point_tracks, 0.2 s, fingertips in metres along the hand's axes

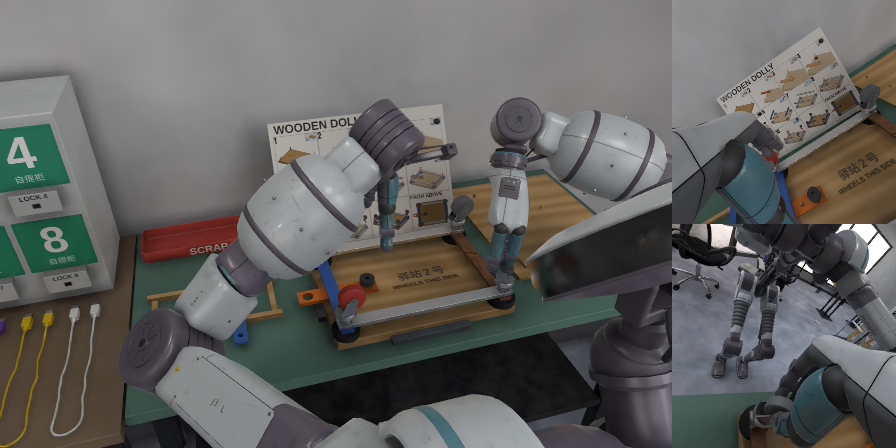R 317 64 1025, 2 82 57, -32 55 -77, 17, tips 22 39 153, 30 76 154, 6 76 155. L 69 -7 988, 3 82 57, 25 55 -80, 119, tips 21 14 152, 30 -130 154, 6 -130 154. Base. Camera 771, -3 -82 -57
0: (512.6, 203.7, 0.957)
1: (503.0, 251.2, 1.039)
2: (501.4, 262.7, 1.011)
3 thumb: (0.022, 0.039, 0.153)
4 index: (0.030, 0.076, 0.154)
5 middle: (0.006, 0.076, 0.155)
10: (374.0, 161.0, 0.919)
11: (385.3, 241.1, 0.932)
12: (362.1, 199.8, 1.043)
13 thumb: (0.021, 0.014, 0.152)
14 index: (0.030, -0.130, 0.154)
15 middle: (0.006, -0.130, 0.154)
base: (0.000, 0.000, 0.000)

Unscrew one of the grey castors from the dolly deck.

0: (512.3, 203.4, 0.956)
1: (501.6, 253.3, 1.033)
2: (502.7, 260.6, 1.014)
3 thumb: (0.021, 0.065, 0.144)
4 index: (0.029, 0.060, 0.148)
5 middle: (0.006, 0.063, 0.149)
10: (374.0, 161.1, 0.920)
11: (385.3, 241.1, 0.933)
12: (362.1, 199.9, 1.044)
